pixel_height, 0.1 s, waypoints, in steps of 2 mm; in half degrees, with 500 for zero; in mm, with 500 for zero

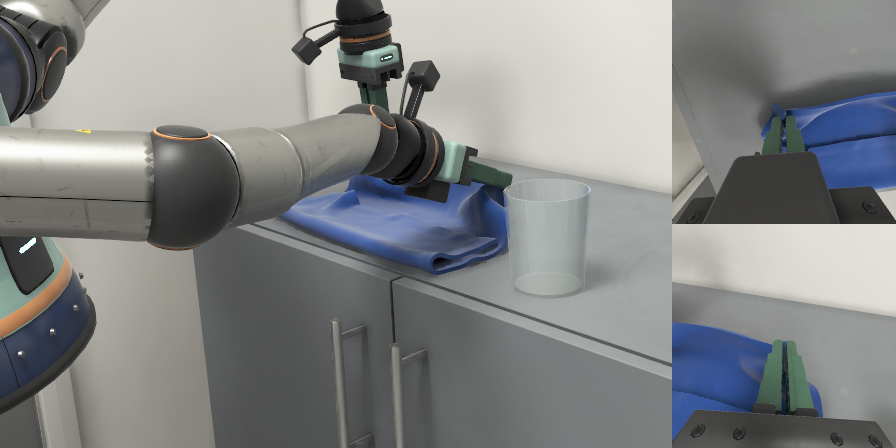R 157 305 1131, 64 39 66, 72 0 -70, 4. L 37 307 1300, 9 99 6, 52 1 -85, 5. Camera 1165, -2 29 96, 100 7 0

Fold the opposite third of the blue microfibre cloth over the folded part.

R475195424503496497496 L360167424513498479499
